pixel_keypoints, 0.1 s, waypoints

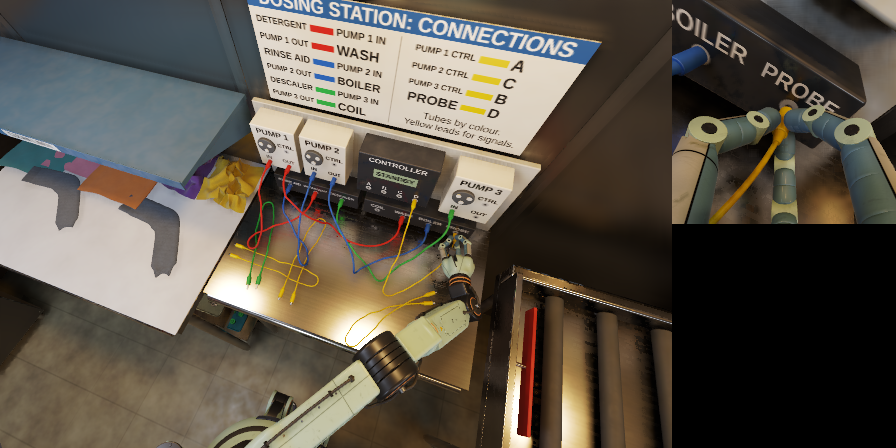R 391 52 1036, 16 -74 66, 99 16 -6, 6, tips 0 -12 145, 8 4 144, -10 7 146. Base. Camera 1909, -2 -48 -88

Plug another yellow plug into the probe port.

R622563503610517504625521503t500529479i469482471m534478467 B500500500
